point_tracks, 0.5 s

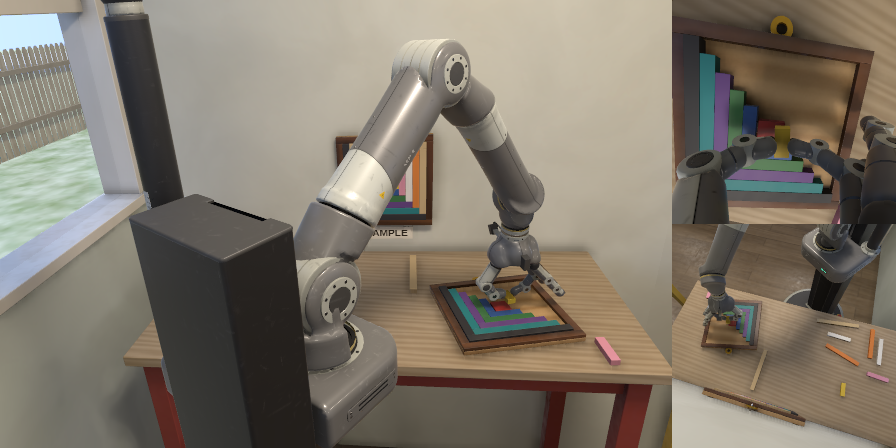R 419 171 1215, 11 84 53, 98 -19 10, 12, tips 0 -21 158, 30 105 171, 0 14 160, -30 114 166. Base. Camera 1573, -6 -91 -40
0: (511.5, 253.4, 1.152)
1: (501.6, 295.0, 1.213)
2: (514.0, 292.2, 1.217)
3: (0.000, -0.021, 0.158)
4: (0.030, 0.105, 0.171)
5: (0.000, 0.014, 0.160)
6: (-0.030, 0.114, 0.166)
base: (0.000, 0.000, 0.000)

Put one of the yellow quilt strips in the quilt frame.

0: (516.8, 253.7, 1.156)
1: (509.7, 294.4, 1.218)
2: (517.7, 292.9, 1.219)
3: (0.000, -0.018, 0.157)
5: (0.000, 0.010, 0.158)
6: (-0.030, 0.115, 0.166)
